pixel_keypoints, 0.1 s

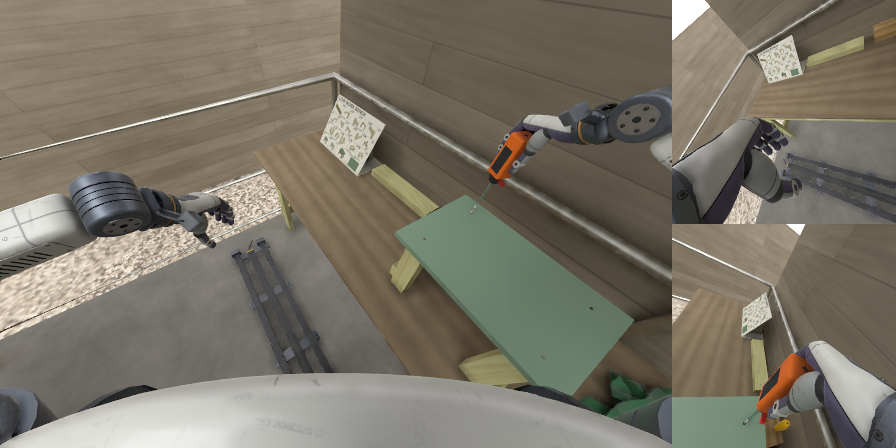R 414 -162 544, -16 47 87, -8 -88 46, 37, tips 10 11 127, 20 63 127, -3 64 134, -10 41 57, -22 41 52. L -274 17 531, 0 61 79, -27 76 -59, 54, tips 15 -13 125, 21 -81 126, 4 -82 125, -13 -81 122, -27 -84 109. Base. Head 0 52. Camera 844, 0 -62 -79

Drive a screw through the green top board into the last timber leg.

R718334502672410508665390495t502527499i500484496m504485495r499500500l500500500 L359455499376526503391494495t501500500i501501500r500500500l500500500 B500500500 E499500
